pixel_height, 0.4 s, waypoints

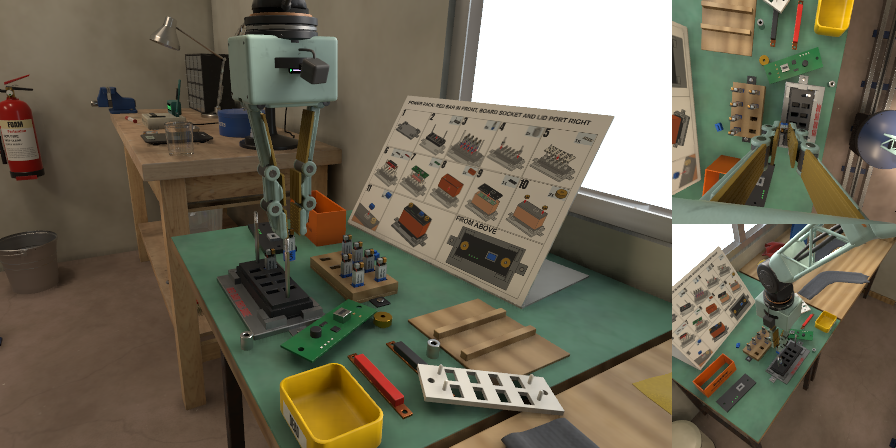R -63 210 601, 2 100 1, -88 2 -48, 15. Camera 325, 1 34 94, 100 -2 0

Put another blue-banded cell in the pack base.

R274228104499500503493
